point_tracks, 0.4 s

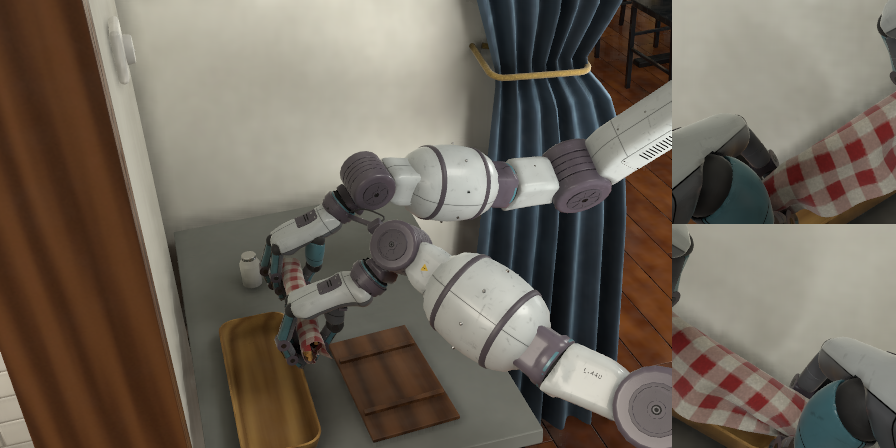R -89 119 1687, -17 86 47, -96 -5 -26, 4, tips 22 44 153, 30 68 154, 6 67 154. L -50 214 1522, -17 87 47, 97 5 26, 0, tips 22 -47 151, 30 -66 153, 6 -69 153. Base. Camera 1912, -9 -85 -52
0: (296.8, 231.8, 1.630)
1: (293.3, 287.8, 1.690)
2: (280.8, 287.5, 1.684)
3: (0.022, 0.044, 0.153)
4: (0.030, 0.068, 0.154)
5: (0.006, 0.067, 0.154)
10: (316.4, 291.5, 1.466)
11: (311.1, 351.5, 1.525)
12: (299.1, 351.4, 1.520)
13: (0.022, -0.047, 0.151)
14: (0.030, -0.066, 0.153)
15: (0.006, -0.069, 0.153)
base: (0.000, 0.000, 0.000)

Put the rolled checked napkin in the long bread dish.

0: (272.9, 254.9, 1.594)
1: (266.1, 311.6, 1.652)
2: (254.1, 310.9, 1.645)
4: (0.029, 0.066, 0.154)
10: (290.1, 319.1, 1.428)
11: (281.1, 379.9, 1.485)
12: (269.1, 379.3, 1.479)
13: (0.022, -0.049, 0.151)
14: (0.030, -0.063, 0.152)
15: (0.006, -0.068, 0.153)
